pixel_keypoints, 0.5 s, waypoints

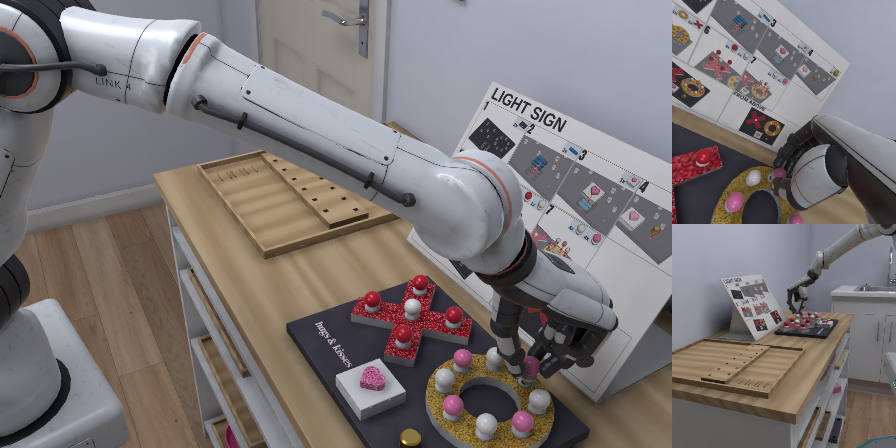R 236 165 783, -1 84 54, 95 -16 26, 13, tips 21 50 176, 33 83 178, 8 84 178, -15 61 79, -31 59 72. Base. Camera 639, 0 -84 -54

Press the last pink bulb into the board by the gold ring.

R708584504683703506698697502t501521493i498490496m500491496r500500500l501500500 B500500500
